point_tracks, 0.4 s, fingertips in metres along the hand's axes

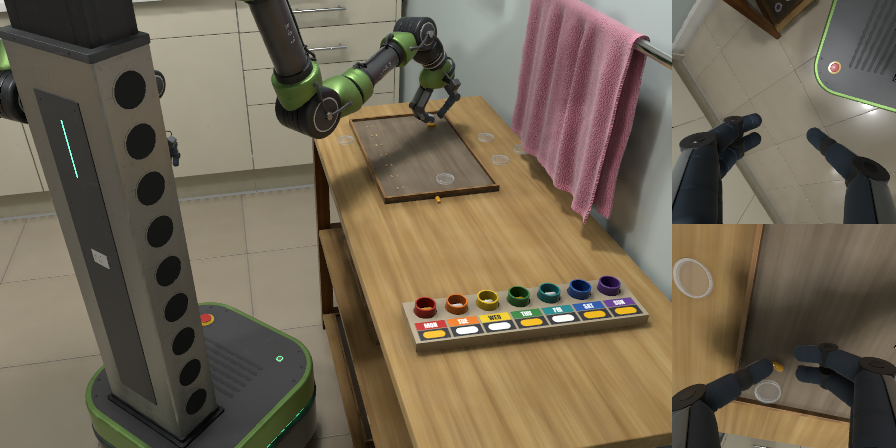R 241 -256 1600, 2 84 55, -86 30 -42, 20, tips 0 -19 129, 12 18 131, -12 18 131. L -438 -138 1661, 18 61 77, -42 76 -50, 49, tips 0 34 146, 12 -33 147, -12 -33 147. Base. Camera 1482, -3 -83 -55
0: (436.4, 71.3, 1.534)
1: (439.8, 116.6, 1.608)
2: (426.8, 120.3, 1.591)
3 thumb: (0.000, -0.019, 0.129)
4 index: (0.012, 0.018, 0.131)
5 middle: (-0.012, 0.018, 0.131)
10: (144.0, 135.2, 1.568)
11: (155.5, 178.7, 1.644)
12: (170.5, 159.2, 1.678)
13 thumb: (0.000, 0.034, 0.146)
14 index: (0.012, -0.033, 0.147)
15 middle: (-0.012, -0.033, 0.147)
base: (0.000, 0.000, 0.000)

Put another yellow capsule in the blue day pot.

0: (431.6, 68.3, 1.564)
1: (434.8, 112.4, 1.641)
2: (423.2, 116.7, 1.621)
4 index: (0.012, 0.017, 0.131)
10: (143.9, 135.2, 1.568)
11: (155.5, 178.7, 1.644)
12: (170.5, 159.1, 1.678)
